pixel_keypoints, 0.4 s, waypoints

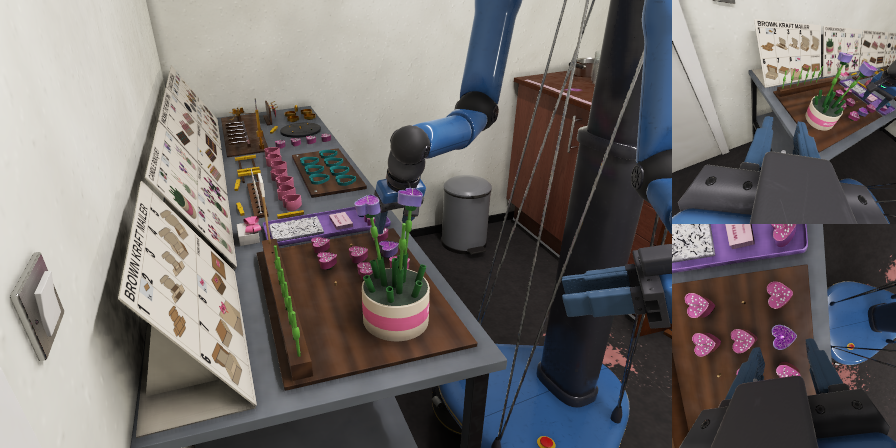R 129 -1 1140, -6 68 73, 95 -18 25, 57. L 302 90 638, -86 19 48, 35 -47 81, 30. Base. Camera 660, -6 -88 -48

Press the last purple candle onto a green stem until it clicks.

R560458512539518515570509510 L847586500 B500500500
